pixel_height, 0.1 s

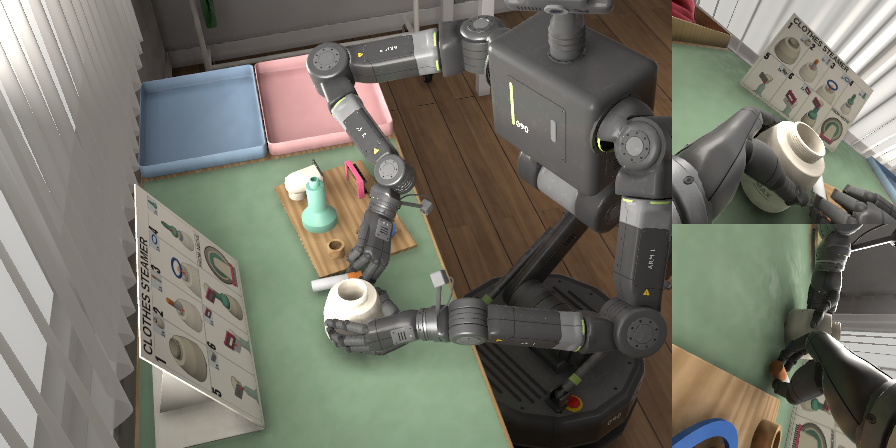R -72 1173 1090, -66 74 -12, 18 0 -98, 19, tips 15 30 124, 23 65 125, 6 63 125, -10 40 62, -21 39 55. L -74 1131 961, -66 25 71, 73 1 68, 96, tips 15 19 120, 21 -99 126, 4 -100 127, -12 -101 122, -28 -96 106. Base. Camera 1192, -6 68 73, 100 9 0

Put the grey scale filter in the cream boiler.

R353274019499500499485t500504499i500498500m500497499r500501498l500501498 L351311058500500499493t499485503i500512502m500507500r501505501l500498500 B500500500
